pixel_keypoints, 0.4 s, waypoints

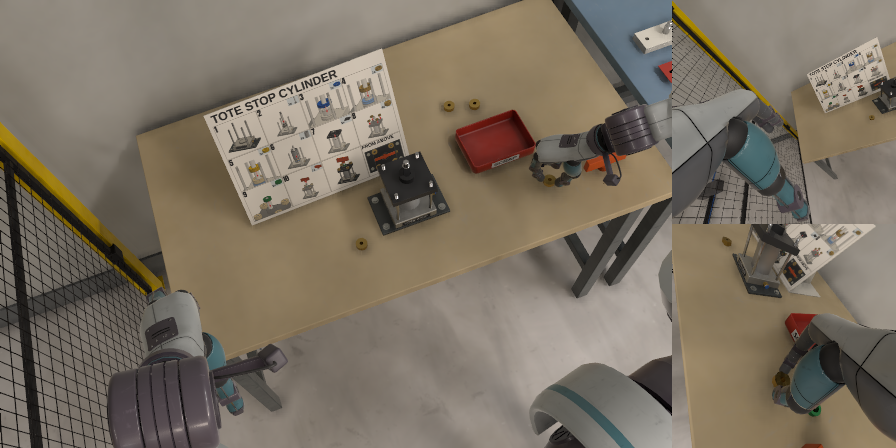R 493 -107 1463, 12 44 89, -89 -34 30, 10, tips 22 36 153, 24 77 155, 9 55 79. L -160 162 792, 12 45 89, 52 73 -44, 119, tips 21 14 152, 30 -130 154, 6 -130 154. Base. Camera 1350, -12 -45 -89

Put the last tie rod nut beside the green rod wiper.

R720394512714438513706433510t502510498i501490497m500501500 L338648499 B500500500
